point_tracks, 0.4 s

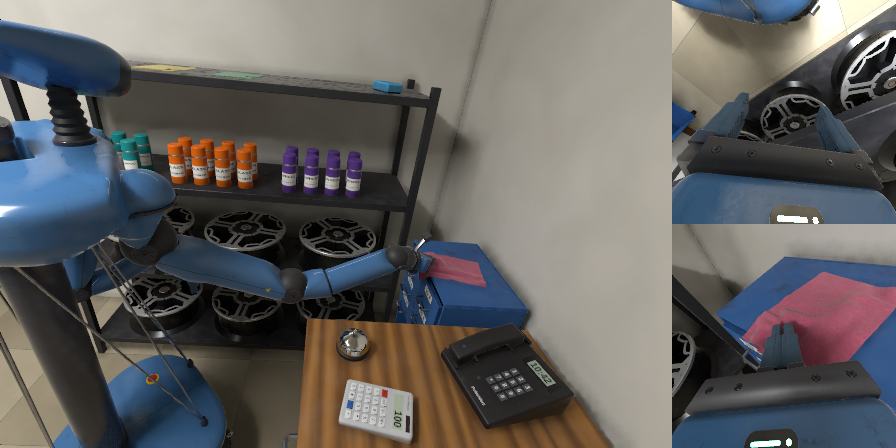R 327 126 1126, 67 12 74, 64 42 -65, 4. L -616 250 1349, 0 83 55, -72 -38 58, 94. Camera 1513, 9 -88 -47
0: (412.0, 257.8, 1.038)
1: (426.2, 257.5, 1.134)
2: (431.8, 260.8, 1.118)
10: (179.7, 260.7, 1.283)
11: (181.4, 276.3, 1.382)
12: (193.8, 289.6, 1.316)

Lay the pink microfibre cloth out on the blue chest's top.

0: (413.3, 255.4, 1.032)
1: (426.9, 255.3, 1.129)
2: (433.3, 259.0, 1.112)
10: (179.8, 260.6, 1.283)
11: (181.4, 276.2, 1.382)
12: (193.8, 289.6, 1.316)
